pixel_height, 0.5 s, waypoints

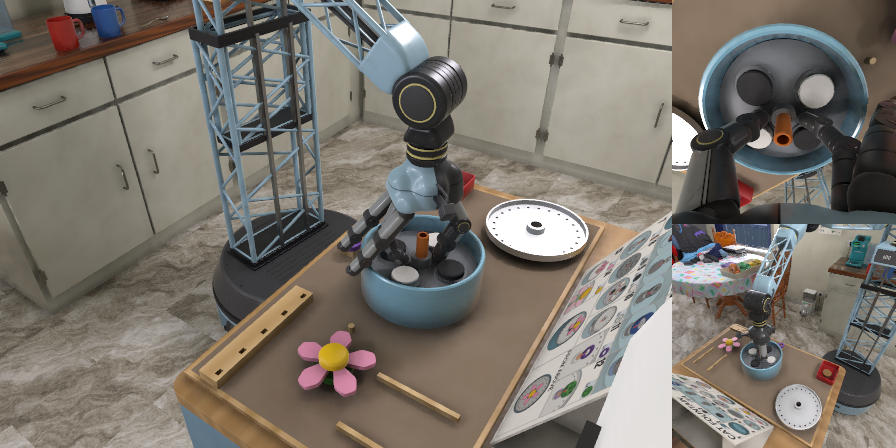R 118 574 726, 0 100 0, -99 0 -16, 41, tips 0 -33 176, 30 120 161, 0 31 178, -30 124 158. Camera 666, -2 58 82, 100 4 0

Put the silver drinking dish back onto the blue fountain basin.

R425218154500500500501t500499500i500504496m500500500r500501499
